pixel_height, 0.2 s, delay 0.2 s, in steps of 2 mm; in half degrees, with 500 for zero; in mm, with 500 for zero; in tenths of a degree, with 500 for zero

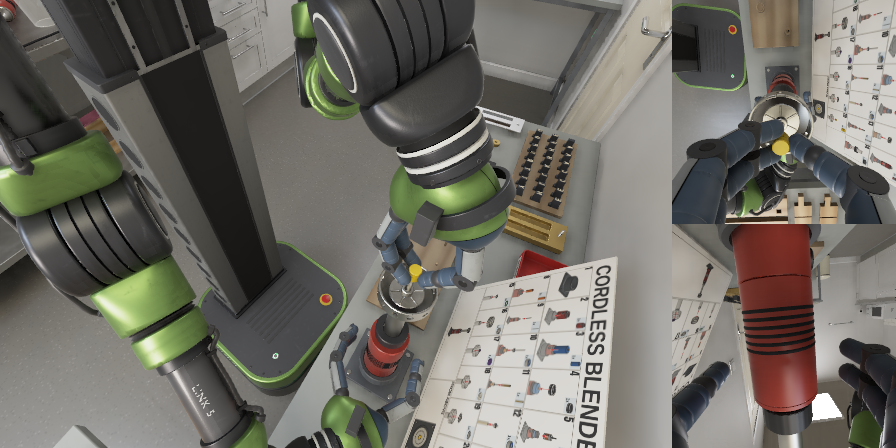R 74 532 157, 43 14 89, -90 0 43, 92, tips 0 -55 145, 12 54 147, -12 54 147. L 87 306 173, 0 100 0, 79 0 -62, 3, tips 0 11 145, 12 -9 147, -12 -8 146. Base. Camera 1434, 0 79 61, 100 0 0

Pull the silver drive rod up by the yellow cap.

R358364473501536500501t500499500i500500500m500500500 L419263572500500500497t500496498i500504498m500503499 B500500500
